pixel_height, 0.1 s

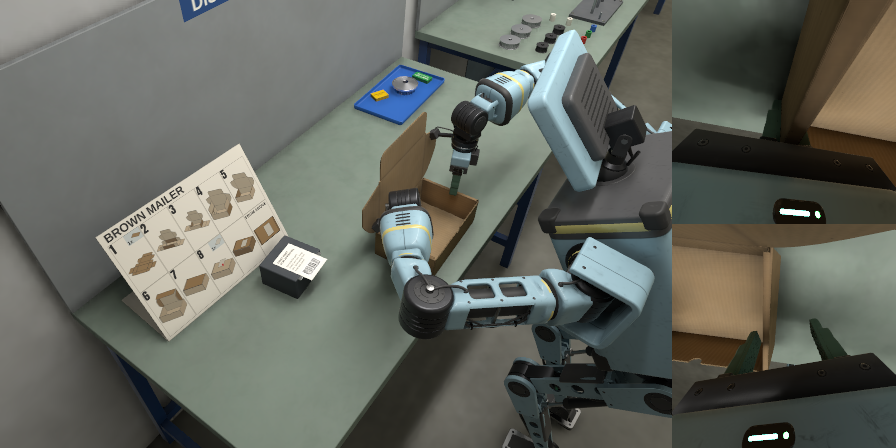R 318 1005 1133, -4 100 -5, 27 6 96, 69. L 192 1078 886, 21 97 -14, 57 -1 82, 9. Base. Camera 1102, -1 72 70, 100 2 0

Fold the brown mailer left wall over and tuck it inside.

R454181096 L417272005500500499499 B500500500
